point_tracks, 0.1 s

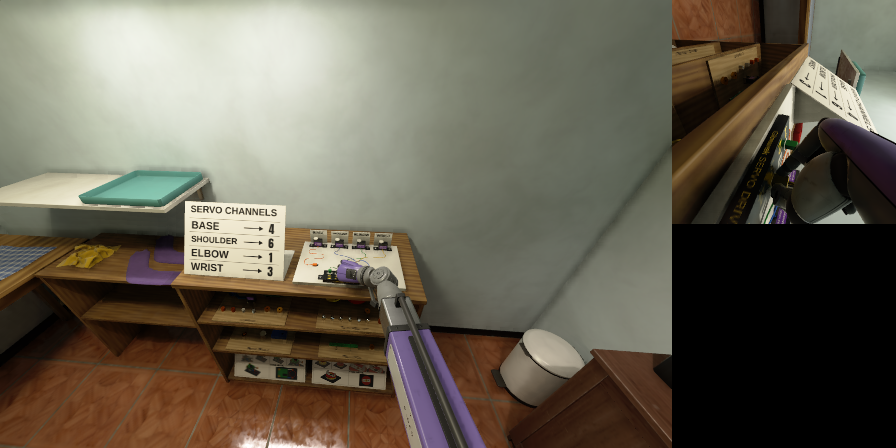R 38 191 914, 1 7 100, -100 -9 2, 0, tips 13 40 120, 16 61 122, 7 33 70, -8 29 64, -17 31 57. Base. Camera 705, 0 -84 -55
0: (345.8, 276.8, 0.794)
1: (347.3, 272.0, 0.913)
2: (342.2, 271.5, 0.914)
3: (0.013, 0.040, 0.120)
4: (0.016, 0.061, 0.122)
5: (0.007, 0.033, 0.070)
6: (-0.008, 0.029, 0.064)
7: (-0.017, 0.031, 0.057)
base: (0.000, 0.000, 0.000)

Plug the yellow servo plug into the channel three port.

0: (342.1, 275.2, 0.794)
1: (346.9, 270.7, 0.912)
2: (341.8, 270.8, 0.914)
3: (0.024, 0.068, 0.105)
4: (0.022, 0.031, 0.110)
6: (-0.009, 0.029, 0.063)
7: (-0.017, 0.031, 0.058)
